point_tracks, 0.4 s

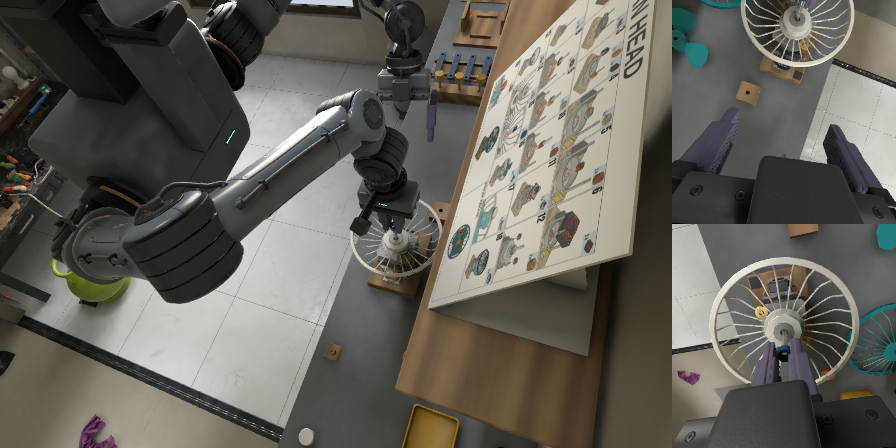R 110 -2 829, 20 48 85, 91 22 -34, 15. L 139 -184 884, 8 86 51, -96 -7 27, 94. Base. Camera 907, -20 -48 -85
0: (386.2, 187.2, 0.727)
1: (384.0, 220.1, 0.835)
2: (401.5, 224.1, 0.823)
10: (403.2, 71.4, 0.822)
11: (375.7, 132.1, 0.899)
12: (431.8, 132.9, 0.868)
base: (0.000, 0.000, 0.000)

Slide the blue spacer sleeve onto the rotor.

0: (386.7, 189.3, 0.732)
1: (388.1, 222.6, 0.837)
2: (398.1, 224.9, 0.831)
